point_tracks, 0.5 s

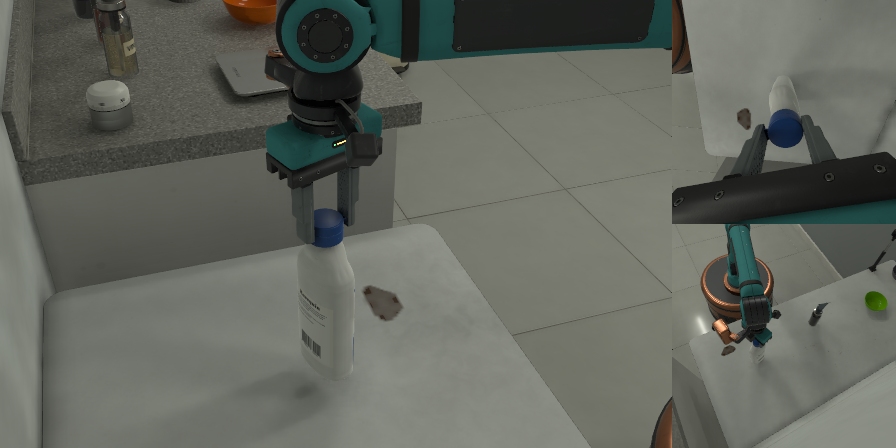R -10 -3 795, 0 81 59, -80 35 -49, 43. Camera 1459, 0 -81 -59
0: (323.9, 119.8, 0.725)
1: (348.5, 210.1, 0.811)
2: (300.8, 230.9, 0.780)

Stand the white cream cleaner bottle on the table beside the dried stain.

0: (365.3, 122.1, 0.783)
1: (378.9, 206.4, 0.868)
2: (347.1, 225.5, 0.838)
